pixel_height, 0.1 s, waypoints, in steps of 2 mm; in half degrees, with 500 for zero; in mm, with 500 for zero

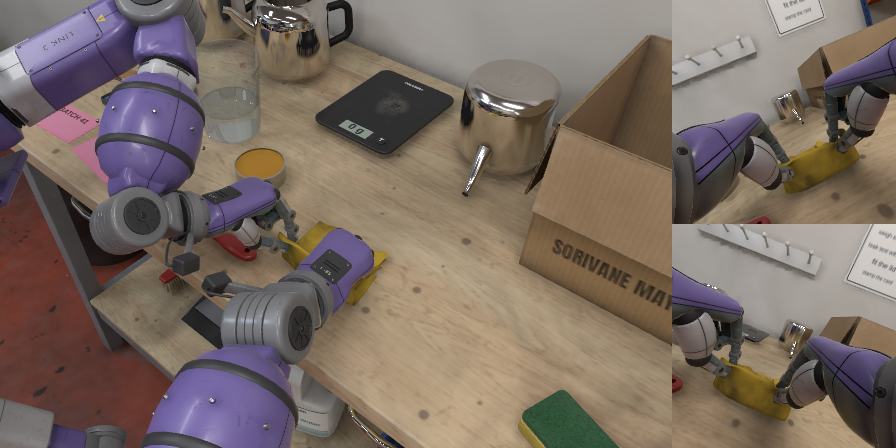R -3 611 530, 8 87 48, 60 -43 68, 0, tips 16 38 126, 18 52 126, 6 45 62, -10 43 56. L -72 611 589, 46 87 15, -61 44 -66, 0, tips 16 -38 123, 16 -54 124, 7 -45 63, -11 -43 56. Camera 1572, -1 70 71, 100 1 0

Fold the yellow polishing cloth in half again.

R332286473504500496501t500516495i500485494m500500500r500500500 L280252474504500497500t500492498i501508497m500500500r500500500
